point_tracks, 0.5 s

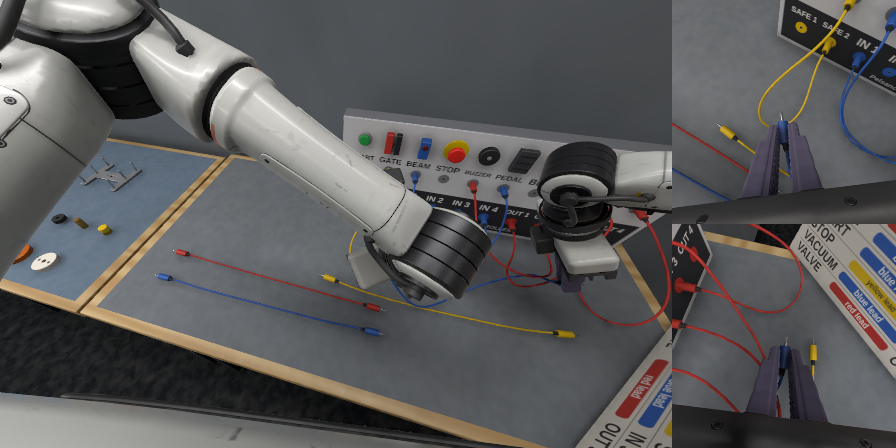R 422 103 434, 53 62 58, -18 75 -64, 12. L 78 55 458, -4 12 99, 92 -38 8, 12. Base. Head 6 50. Camera 506, 0 -65 -76
0: (569.8, 241.7, 0.365)
1: (563.7, 272.1, 0.444)
2: (571.3, 287.8, 0.424)
10: (392.7, 251.6, 0.339)
11: (383.0, 248.4, 0.460)
12: (368.0, 254.8, 0.457)
base: (0.000, 0.000, 0.000)
head: (0.101, 0.864)

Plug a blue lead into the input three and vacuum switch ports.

0: (598.0, 234.6, 0.329)
1: (576.6, 260.8, 0.420)
2: (586.4, 270.8, 0.407)
10: (408.8, 241.4, 0.327)
11: (409.8, 240.6, 0.441)
12: (399.1, 243.7, 0.445)
